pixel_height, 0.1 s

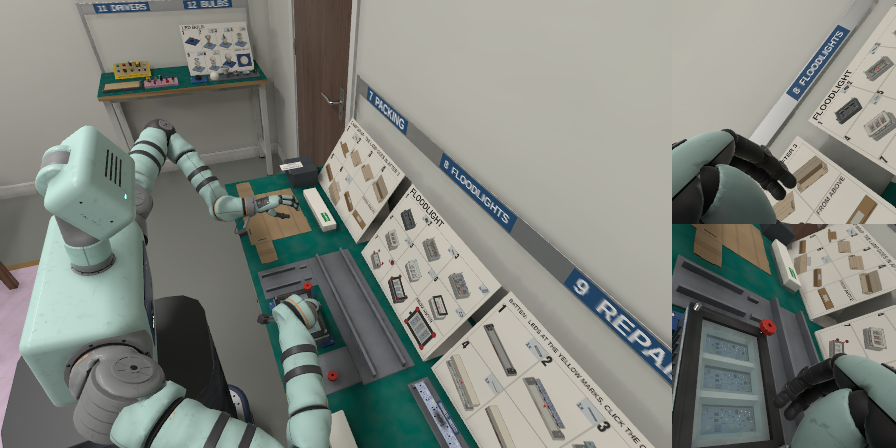R -40 830 532, 1 100 0, 35 -1 94, 39, tips 13 14 104, 18 65 105, 3 65 105. L -112 752 886, 71 64 28, -65 75 -7, 31, tips 13 -17 104, 17 -61 105, 3 -61 106. Base. Camera 920, 3 67 74, 100 -4 0

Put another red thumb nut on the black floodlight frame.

R308343085500490500501t500500500i500500500m500500500 L291211168500500500501t500500500 B500500500
